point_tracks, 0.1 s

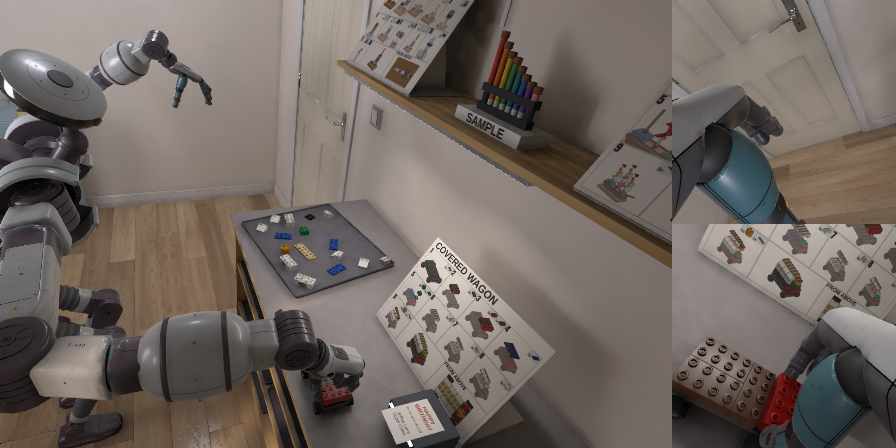R -1 377 912, -11 84 53, 93 -9 34, 36, tips 22 20 153, 22 97 154, 9 56 78. L -606 -513 1693, -11 84 53, -78 26 -57, 119, tips 21 14 152, 30 -130 154, 6 -130 154. Camera 866, 11 -84 -53
0: (340.7, 353.5, 0.848)
1: (322.8, 391.7, 0.902)
2: (346.0, 385.9, 0.921)
3: (0.022, 0.020, 0.153)
4: (0.022, 0.097, 0.154)
5: (0.009, 0.056, 0.078)
10: (189.3, 71.9, 1.629)
11: (175.0, 102.8, 1.653)
12: (207.3, 100.0, 1.733)
13: (0.021, 0.014, 0.152)
14: (0.030, -0.130, 0.154)
15: (0.006, -0.130, 0.154)

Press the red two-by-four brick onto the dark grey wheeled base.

0: (340.2, 354.1, 0.850)
1: (325.5, 391.3, 0.907)
2: (342.5, 386.9, 0.921)
3: (0.025, 0.049, 0.147)
4: (0.026, 0.068, 0.148)
